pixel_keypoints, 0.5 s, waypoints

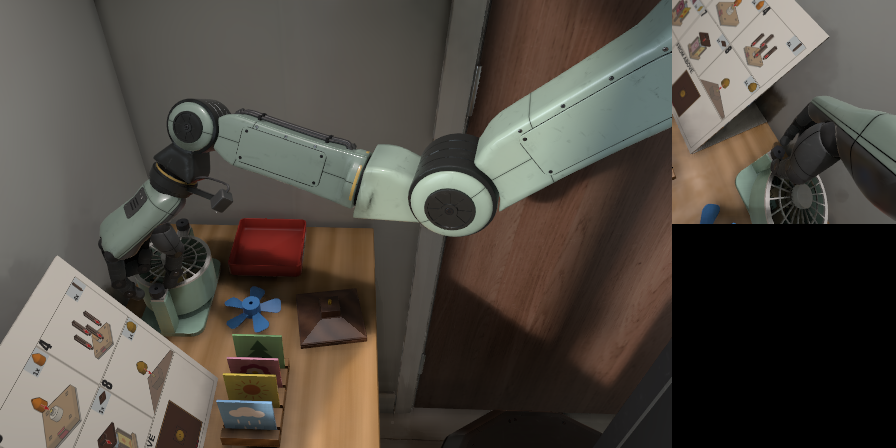R -279 93 755, 1 77 64, -89 30 -35, 15, tips 19 32 149, 20 80 150, 8 52 89, -14 48 79. Base. Camera 1426, 0 -76 -65

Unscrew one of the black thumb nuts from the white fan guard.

R297500498327591489308589508t500500500i500500500m500500500r500500500 B500500500
